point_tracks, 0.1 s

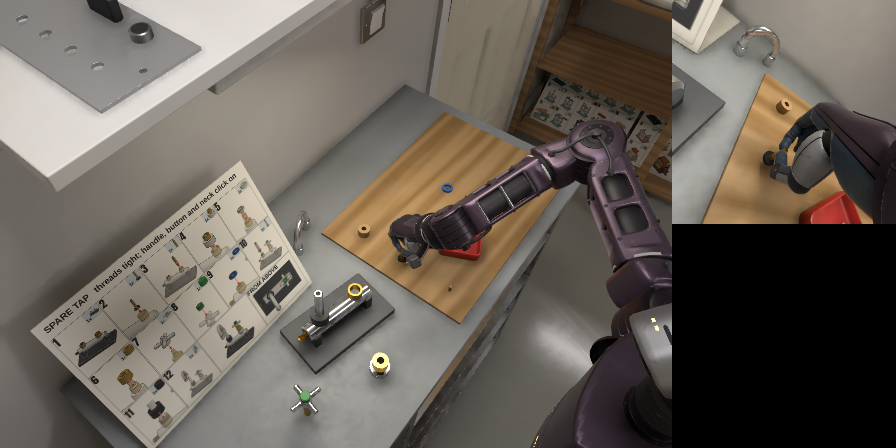R 134 56 1110, 1 61 80, -59 -64 50, 0, tips 14 30 90, 16 45 92, 6 36 58, -8 34 52, -17 34 47. Base. Camera 965, -1 -61 -79
0: (406.5, 214.0, 1.015)
1: (404.5, 254.0, 1.105)
2: (398.1, 247.5, 1.115)
3: (0.014, 0.030, 0.090)
4: (0.016, 0.045, 0.092)
5: (0.006, 0.036, 0.058)
6: (-0.008, 0.034, 0.052)
7: (-0.017, 0.034, 0.047)
base: (0.000, 0.000, 0.000)

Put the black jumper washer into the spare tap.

0: (404.4, 213.6, 1.008)
1: (402.6, 253.6, 1.099)
2: (395.9, 247.2, 1.109)
3: (0.015, 0.032, 0.090)
4: (0.016, 0.042, 0.091)
5: (0.006, 0.036, 0.059)
